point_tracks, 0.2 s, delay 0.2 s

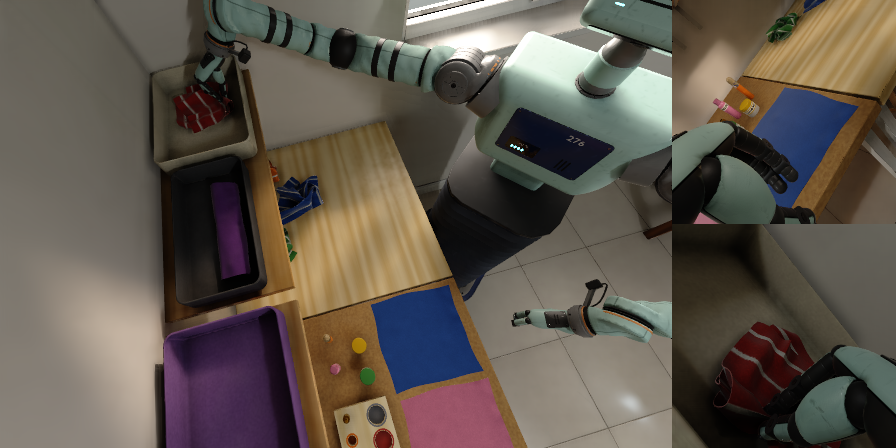R -298 -329 774, 8 39 92, -93 37 -8, 0, tips 12 31 106, 18 42 106, 4 41 107. L 474 240 749, 7 39 92, 100 -1 -7, 24, tips 12 -21 105, 18 -58 106, 3 -58 106. Base. Camera 955, -7 -40 -92
0: (195.9, 53.1, 0.664)
1: (223.1, 94.1, 0.774)
2: (215.7, 96.7, 0.773)
3: (0.012, 0.031, 0.106)
4: (0.018, 0.042, 0.106)
5: (0.004, 0.041, 0.107)
10: (553.6, 313.4, 0.639)
11: (533.9, 319.2, 0.747)
12: (515.6, 318.9, 0.750)
13: (0.012, -0.021, 0.105)
14: (0.018, -0.058, 0.106)
15: (0.003, -0.058, 0.106)
base: (0.000, 0.000, 0.000)

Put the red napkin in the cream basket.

0: (192.3, 46.2, 0.650)
1: (218.4, 89.8, 0.761)
2: (210.6, 92.1, 0.758)
3: (0.013, 0.048, 0.101)
4: (0.017, 0.035, 0.103)
5: (0.004, 0.034, 0.104)
10: (553.9, 313.4, 0.639)
11: (534.1, 319.2, 0.747)
12: (515.8, 318.9, 0.750)
14: (0.017, -0.057, 0.106)
15: (0.003, -0.057, 0.106)
